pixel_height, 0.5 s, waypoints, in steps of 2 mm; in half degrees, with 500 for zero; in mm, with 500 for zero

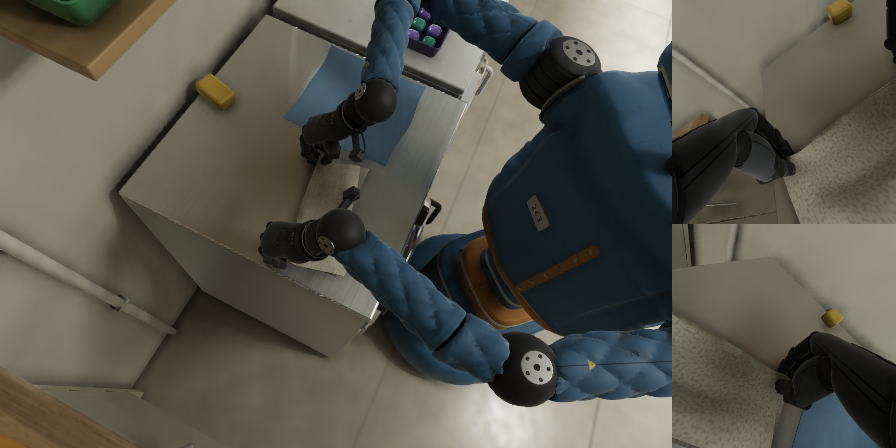R 40 745 468, 13 99 -5, -93 14 33, 0, tips 18 43 120, 25 60 124, 6 60 125, -13 55 121. L -22 744 258, 9 100 -2, 96 -9 -26, 3, tips 16 -34 125, 24 -54 126, 6 -53 126, -13 -48 121. Camera 1618, 9 92 39, 100 -9 0

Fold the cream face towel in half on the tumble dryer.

R322159437500500500499t503524488i498480493m500488495r500499500 L288251437500500500497t506460481i498523489m500512493r500499500
